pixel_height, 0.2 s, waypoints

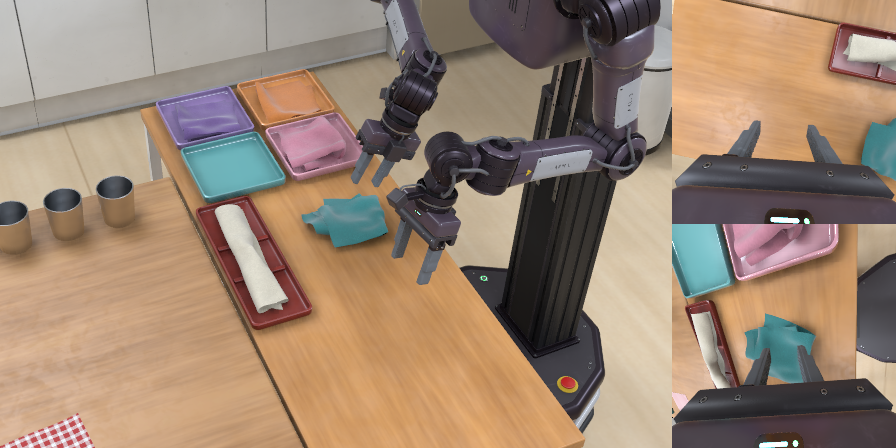R 92 1261 1542, -39 92 -9, 87 40 30, 38. L 157 1194 1233, -22 96 -18, -51 4 86, 66. Base. Camera 1339, 2 67 74, 100 -3 0

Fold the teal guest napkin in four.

R354174079502507489500 L410263145 B500500500
